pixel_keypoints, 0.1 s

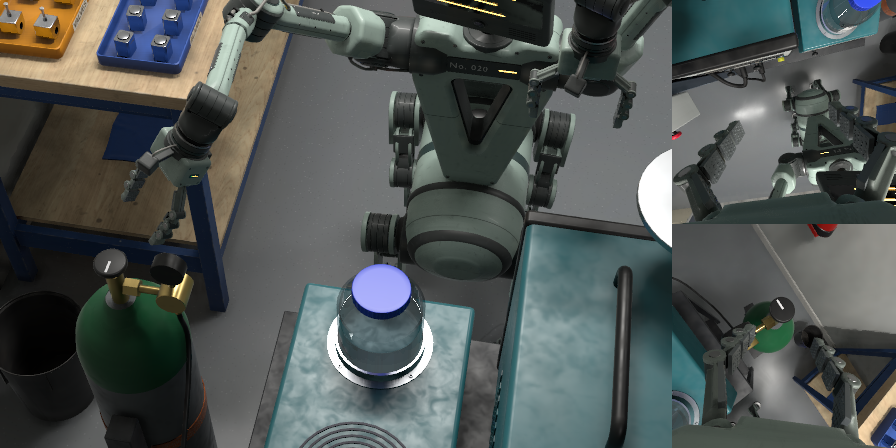R -307 -14 1765, -50 66 55, -54 -74 40, 83. L 372 -165 1712, 2 61 79, -98 -14 13, 116. Camera 2500, -2 -61 -79

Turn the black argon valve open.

R337423501314534498293462504 L749258500
